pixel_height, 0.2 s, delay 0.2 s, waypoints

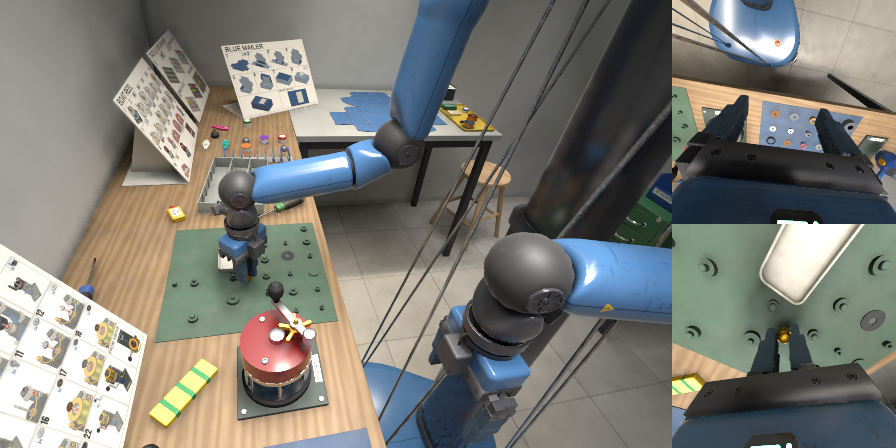R -147 610 583, 0 100 0, 54 0 84, 19. L 202 453 244, 0 100 0, 21 0 -98, 94. Base. Camera 645, 6 61 79, 100 -9 0

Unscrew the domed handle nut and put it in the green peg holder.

R246278018500500501481 L456392192 B500500500
